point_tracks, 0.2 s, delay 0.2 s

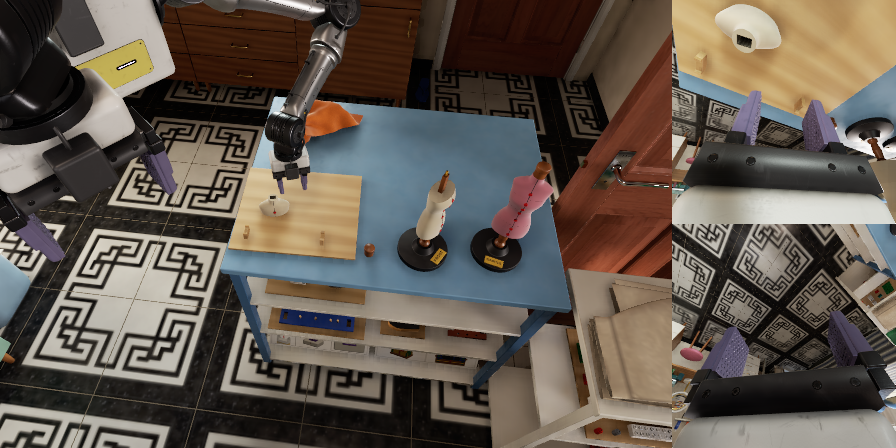R -200 -18 377, -1 58 82, 73 -55 40, 94. L -116 -105 1158, 2 67 74, 97 -19 14, 50. Base. Camera 1029, 1 -58 -82
0: (23.4, 86.9, 0.279)
1: (36.8, 240.1, 0.354)
2: (162.0, 169.2, 0.400)
10: (286.6, 147.0, 1.069)
11: (304.3, 181.0, 1.163)
12: (278.3, 185.6, 1.153)
base: (0.000, 0.000, 0.000)

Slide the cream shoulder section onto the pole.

0: (23.4, 87.0, 0.279)
1: (36.8, 240.2, 0.354)
2: (162.0, 169.3, 0.400)
10: (264.9, 154.4, 1.093)
11: (283.1, 184.4, 1.193)
12: (257.4, 186.6, 1.188)
